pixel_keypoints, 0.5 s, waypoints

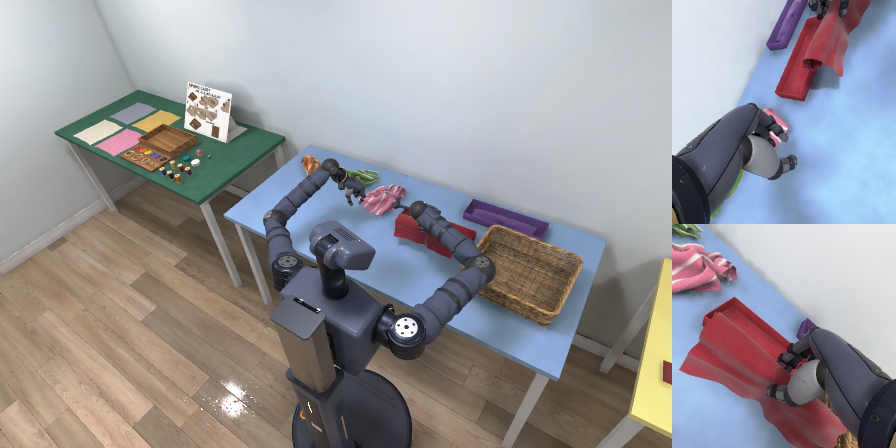R 367 5 1685, 14 67 73, 49 -69 53, 23, tips 18 17 126, 22 57 127, 4 54 127, -13 51 122, -27 49 109. L 86 -95 1795, 2 74 68, -97 19 -17, 12, tips 15 -28 125, 15 -66 125, 6 -43 74, -10 -40 66, -22 -39 59. Base. Camera 1336, -10 -72 -69

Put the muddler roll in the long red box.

R589470504587504506590497501t498524496i499488496m500492497r501498499l500500500 L520433504516467503523465503t500501500i500500500m500500500r500500499l500500500 B578500499
